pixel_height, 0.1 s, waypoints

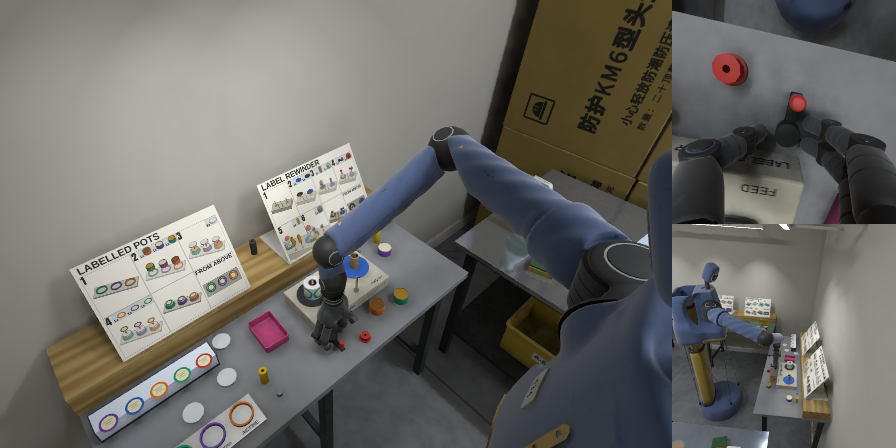R -6 1132 762, 0 100 0, -66 0 -75, 45, tips 0 -34 176, 15 33 178, -15 33 178. Base. Camera 1155, 0 66 75, 100 0 0

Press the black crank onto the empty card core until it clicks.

R333333023500500500503t500497500i500501500m500501500 B500500500
